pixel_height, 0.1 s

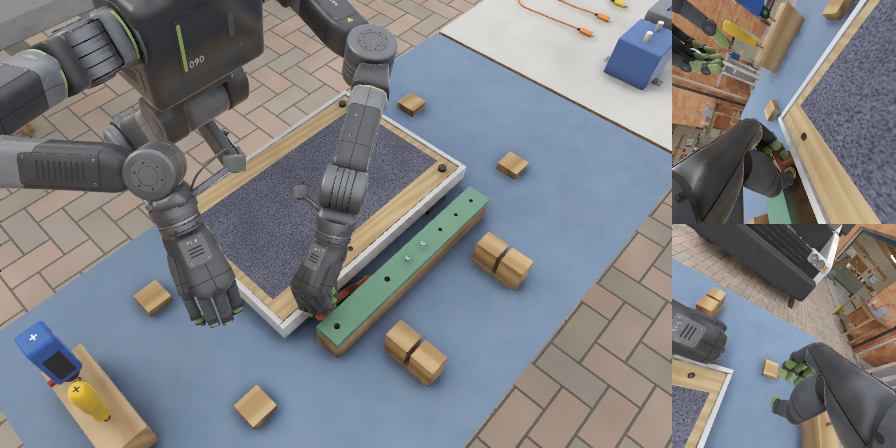R -168 724 405, 1 100 0, 51 0 -86, 30, tips 15 25 124, 21 69 125, 4 70 125, -13 70 121, -28 72 109. L -21 854 456, 26 93 -25, 70 0 71, 6, tips 15 -32 123, 16 -60 124, 7 -44 64, -10 -42 57, -22 -41 52. Base. Camera 904, 0 80 60, 100 0 0

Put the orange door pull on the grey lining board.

R223297181t500500500i500500500m500500500r500500500l500500500 L323308050500500500494t501495499i501506499m500500501r500499499l501501501 B500500500
